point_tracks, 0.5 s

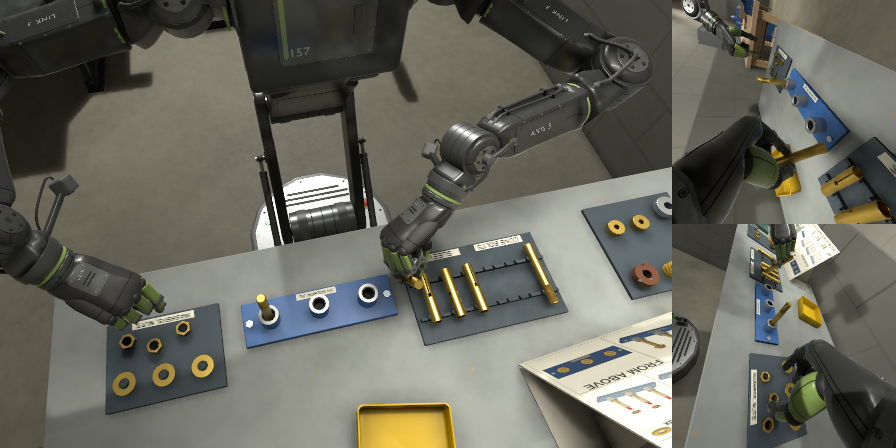R -311 122 682, -1 47 88, 96 26 -13, 34, tips 15 13 124, 15 80 126, 6 43 74, -10 40 66, -21 39 60. L 120 83 708, 17 87 46, 96 -25 12, 3, tips 16 -34 124, 17 -60 126, 7 -45 63, -10 -42 56, -22 -42 51. Base. Camera 786, 1 -47 -88
0: (102.6, 272.1, 0.576)
1: (122.8, 295.3, 0.686)
2: (153.4, 305.0, 0.679)
3: (0.015, 0.013, 0.124)
4: (0.015, 0.080, 0.126)
5: (0.006, 0.043, 0.074)
6: (-0.010, 0.040, 0.066)
7: (-0.021, 0.039, 0.060)
10: (400.9, 208.8, 0.653)
11: (414.8, 272.0, 0.710)
12: (401.6, 275.7, 0.707)
13: (0.016, -0.034, 0.124)
14: (0.017, -0.060, 0.126)
15: (0.007, -0.045, 0.063)
16: (-0.010, -0.042, 0.056)
17: (-0.022, -0.042, 0.051)
base: (0.000, 0.000, 0.000)

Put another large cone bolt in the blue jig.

0: (102.9, 272.2, 0.577)
1: (123.1, 295.3, 0.686)
2: (153.6, 305.0, 0.679)
4: (0.015, 0.081, 0.125)
10: (329.8, 204.7, 0.679)
11: (354.8, 275.6, 0.692)
12: (342.9, 279.2, 0.689)
13: (0.016, -0.045, 0.121)
14: (0.018, -0.048, 0.122)
